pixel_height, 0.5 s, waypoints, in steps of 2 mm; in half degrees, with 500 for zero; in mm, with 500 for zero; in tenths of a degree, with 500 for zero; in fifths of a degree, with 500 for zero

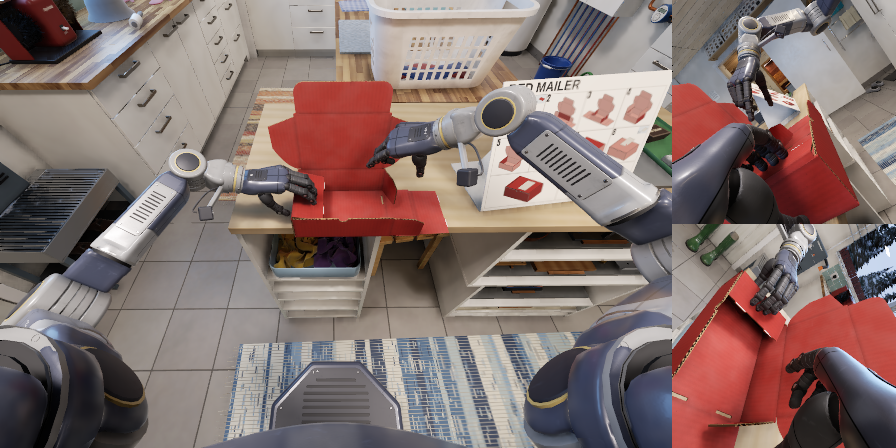R 136 394 441, -3 93 36, -98 -10 20, 79, tips 15 -12 123, 19 105 124, 5 58 110, -11 43 96, -20 37 78. L -90 466 389, 53 85 6, -85 53 -6, 65, tips 15 -7 124, 21 -87 125, 4 -87 125, -12 -87 122, -27 -88 110. Base. Head 0 54. Camera 1424, 0 81 58, 100 0 0

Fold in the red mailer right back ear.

R394167515500500500517t500500500i502500500m499549515r498564526l492568524 L298207474499500504485t500500500i499503500m500513500r500501500l500498499 B500500500
